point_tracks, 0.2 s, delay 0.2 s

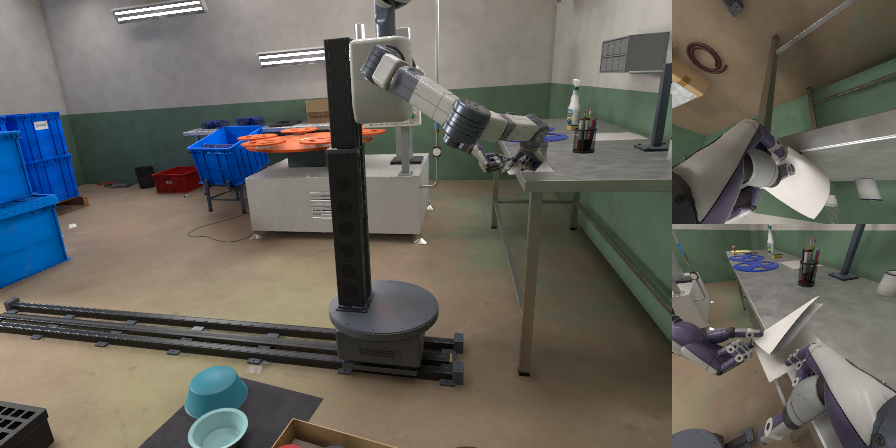R 626 -189 1534, -28 67 69, 84 -18 52, 68, tips 15 -12 123, 16 98 125, 6 44 74, -10 40 67, -21 39 60. L 649 -233 1639, 96 -1 -28, 2 -100 8, 0, tips 15 -39 125, 19 -51 126, 6 -45 63, -10 -43 56, -22 -42 51. Base. Camera 1146, -7 -95 -30
0: (534.1, 141.6, 1.451)
1: (505.8, 170.5, 1.511)
2: (521.5, 167.5, 1.556)
3: (0.015, -0.012, 0.123)
4: (0.016, 0.098, 0.125)
5: (0.006, 0.044, 0.074)
6: (-0.010, 0.040, 0.067)
7: (-0.021, 0.039, 0.060)
10: (474.8, 162.3, 1.673)
11: (508.4, 158.2, 1.640)
12: (508.5, 163.5, 1.638)
13: (0.015, -0.039, 0.125)
14: (0.019, -0.051, 0.126)
15: (0.006, -0.045, 0.063)
16: (-0.010, -0.043, 0.056)
17: (-0.022, -0.042, 0.051)
base: (0.000, 0.000, 0.000)

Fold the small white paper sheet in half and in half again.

0: (533.8, 143.2, 1.453)
1: (505.5, 171.6, 1.512)
2: (520.5, 169.3, 1.556)
4: (0.014, 0.091, 0.126)
5: (0.006, 0.044, 0.075)
6: (-0.010, 0.040, 0.066)
7: (-0.022, 0.039, 0.060)
10: (475.0, 163.7, 1.671)
11: (508.7, 160.2, 1.636)
12: (508.6, 165.5, 1.640)
13: (0.017, -0.057, 0.119)
14: (0.019, -0.037, 0.120)
16: (-0.011, -0.042, 0.056)
